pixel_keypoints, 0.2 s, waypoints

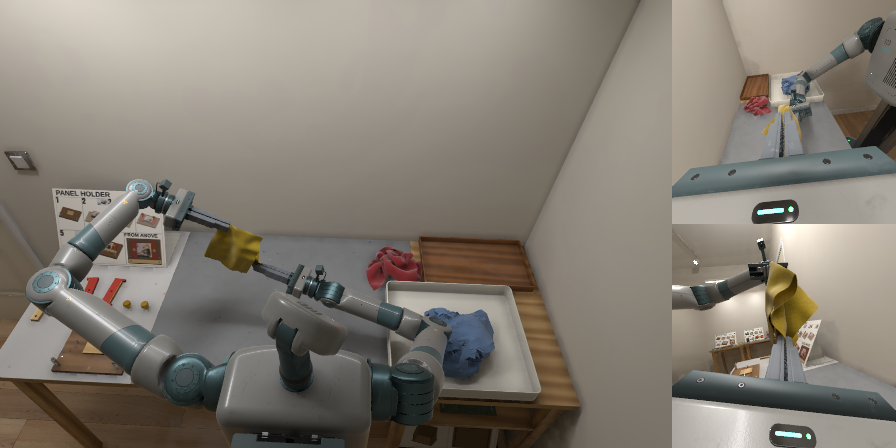R -254 140 1423, -94 -35 4, 20 -44 88, 2. L -336 6 1327, 90 36 24, -7 67 -74, 3. Base. Camera 1349, 2 -71 -70

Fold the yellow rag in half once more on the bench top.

R456573487421556490422553484 L349470485387494488388490483 B500500500
